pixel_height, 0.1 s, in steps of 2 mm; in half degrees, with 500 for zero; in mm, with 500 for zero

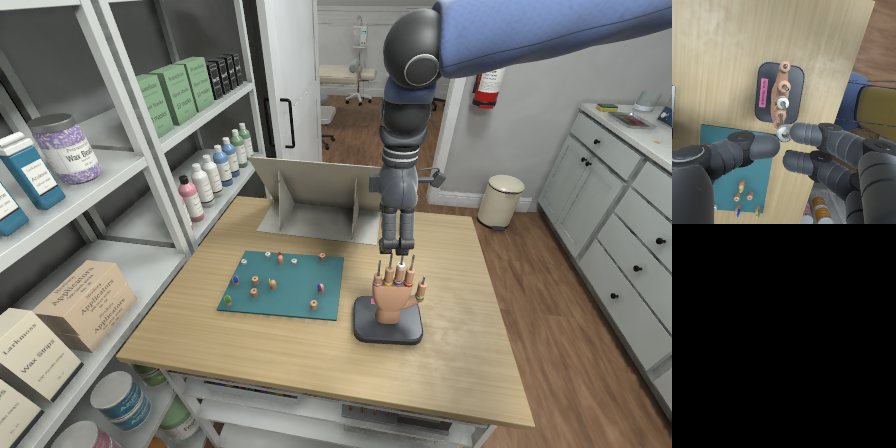R 109 420 475, 0 100 -6, 1 -6 -100, 6, tips 0 -16 159, 15 15 160, -15 10 159. Camera 1568, 0 61 79, 100 0 0

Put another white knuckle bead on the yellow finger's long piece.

R388246569500500499494t500503498i500495498m500500499
